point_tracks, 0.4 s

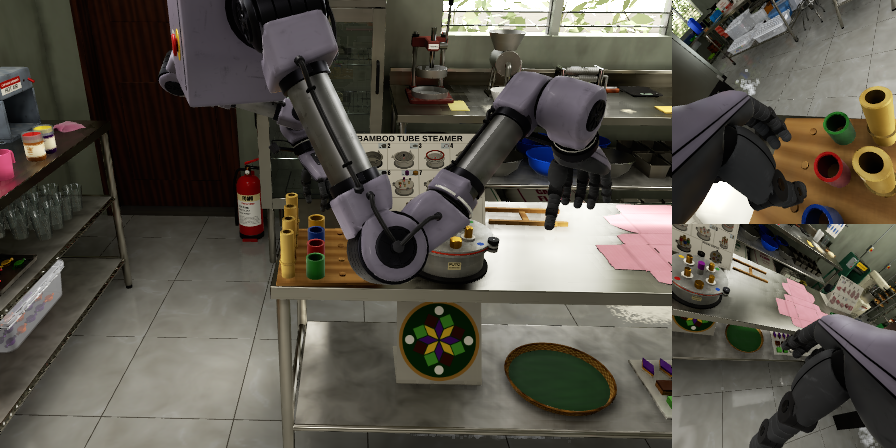R 373 -22 971, -1 90 43, 60 -34 73, 96, tips 15 -12 123, 26 105 124, 5 106 125, -16 106 122, -40 102 103. L -52 -59 1601, 0 90 43, -68 -31 66, 50, tips 15 -14 124, 23 -79 126, 5 -79 126, -11 -40 67, -27 -38 60. Base. Camera 806, 0 -90 -43
0: (573.6, 139.9, 0.920)
1: (549.1, 221.7, 0.929)
2: (571.3, 199.0, 1.013)
3: (0.015, -0.012, 0.123)
4: (0.026, 0.105, 0.124)
5: (0.005, 0.106, 0.125)
6: (-0.016, 0.106, 0.122)
7: (-0.040, 0.102, 0.103)
10: (315.1, 159.7, 1.549)
11: (307.6, 197.8, 1.624)
12: (324.6, 205.2, 1.578)
13: (0.015, -0.014, 0.124)
14: (0.023, -0.079, 0.126)
15: (0.005, -0.079, 0.126)
16: (-0.011, -0.040, 0.067)
17: (-0.027, -0.038, 0.060)
base: (0.000, 0.000, 0.000)

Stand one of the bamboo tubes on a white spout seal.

0: (573.7, 139.8, 0.920)
1: (549.2, 221.7, 0.929)
2: (571.4, 198.9, 1.013)
10: (307.6, 160.4, 1.544)
11: (303.4, 197.8, 1.624)
12: (313.6, 207.0, 1.567)
13: (0.015, -0.015, 0.124)
14: (0.024, -0.079, 0.126)
15: (0.005, -0.080, 0.125)
16: (-0.011, -0.040, 0.066)
